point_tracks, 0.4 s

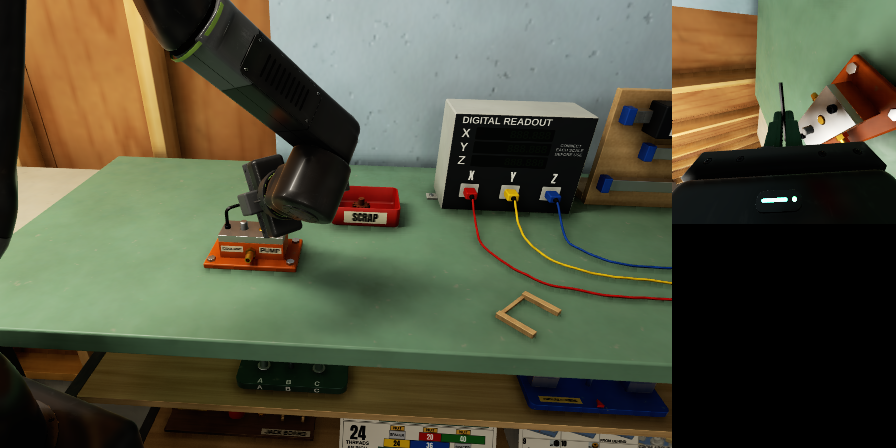R -138 -36 719, -48 3 87, 27 96 12, 4. Camera 415, 2 -87 -49
0: (277.7, 194.5, 0.614)
1: (248.3, 193.6, 0.717)
2: (252.6, 207.8, 0.720)

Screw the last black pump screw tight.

0: (274.8, 198.3, 0.606)
1: (250.9, 197.6, 0.714)
2: (254.1, 209.7, 0.716)
